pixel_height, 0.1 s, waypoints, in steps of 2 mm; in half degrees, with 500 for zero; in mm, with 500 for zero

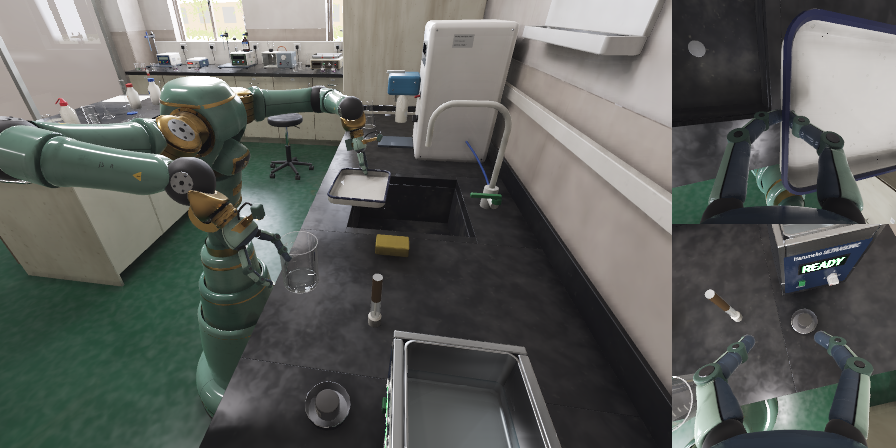R -92 318 367, 65 72 -23, -34 0 -94, 47, tips 0 -29 96, 0 29 97. L 79 380 845, 24 92 -32, -25 -26 -93, 0, tips 0 4 95, 0 -4 96. Camera 1378, -1 55 84, 100 1 0

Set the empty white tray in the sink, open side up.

R276267530500500500501t500499500i500500500 L371171492491450511500t500474476i500534465
